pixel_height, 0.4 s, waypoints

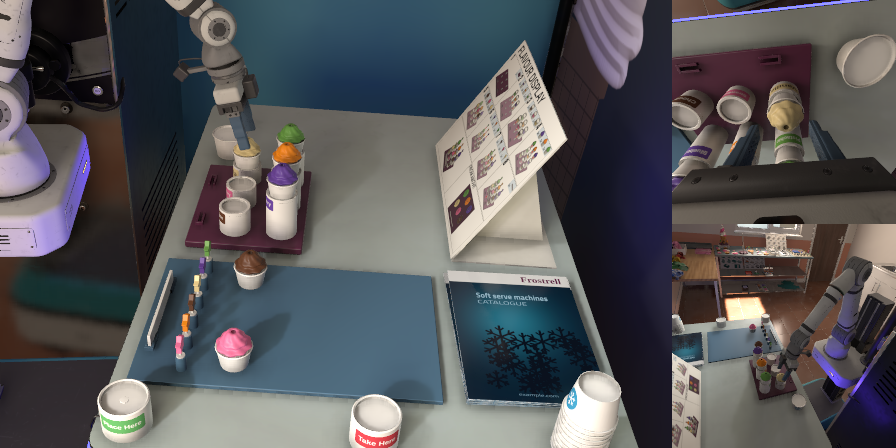R -131 731 1331, 26 97 -1, 4 0 100, 65. Camera 853, 3 57 82, 100 -6 0

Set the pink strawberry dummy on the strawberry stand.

R242160145500500500510
